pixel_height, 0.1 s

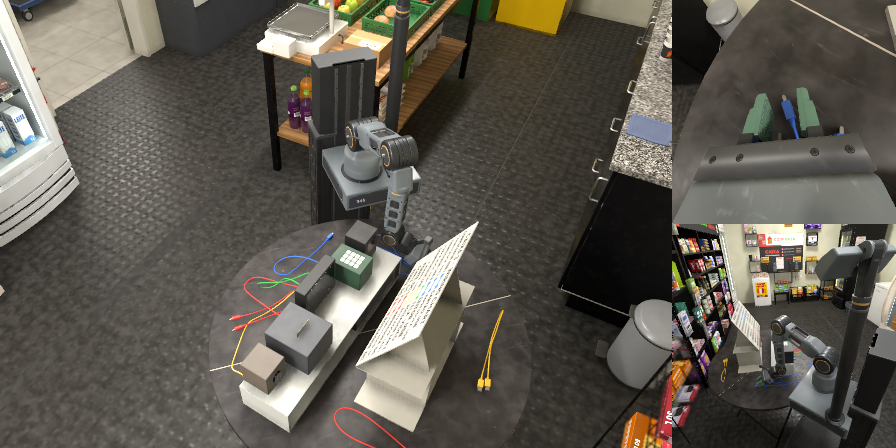R 363 1492 1257, 80 50 -34, -39 0 -92, 31. Base. Camera 1535, 1 72 70, 100 -1 0

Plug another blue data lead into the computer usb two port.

R433266033500500500493 B500500500
